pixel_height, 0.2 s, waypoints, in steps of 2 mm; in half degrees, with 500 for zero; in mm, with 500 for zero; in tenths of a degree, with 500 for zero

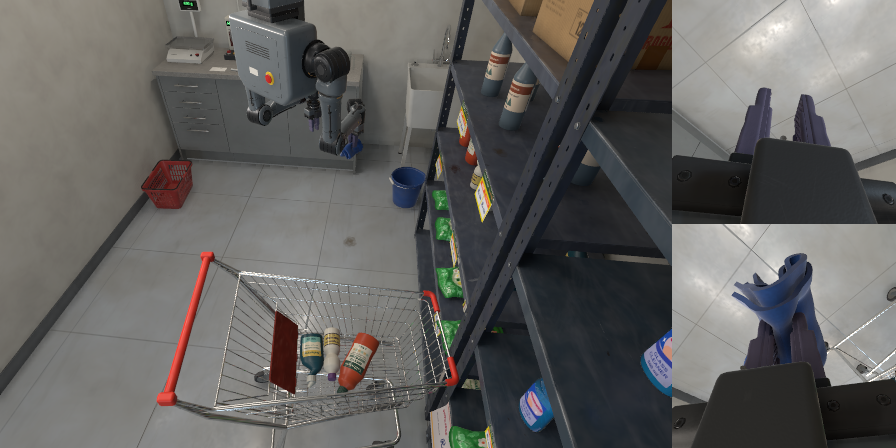R 98 1033 1741, 0 100 0, 73 0 -68, 16. L -112 1034 1906, 0 100 0, -77 -1 -64, 24. Base. Camera 2093, 1 68 74, 100 -1 0

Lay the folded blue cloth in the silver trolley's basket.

R352143530500501500493 L313127530 B462448483
